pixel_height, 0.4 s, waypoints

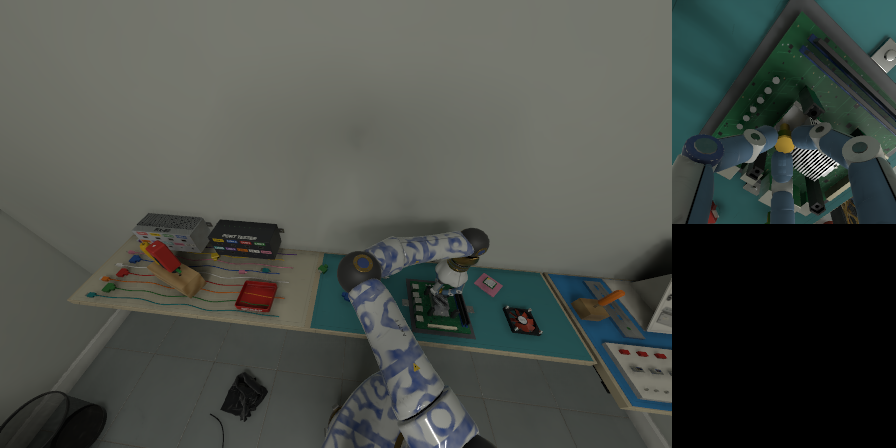R 355 698 381, -1 100 1, 4 1 -100, 13, tips 0 -14 146, 13 8 146, -12 5 144. Base. Head 25 45. Camera 754, 0 71 71, 100 0 0

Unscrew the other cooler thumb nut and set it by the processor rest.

R439289055501391500488t500509495i489490493m511499495 B500500500
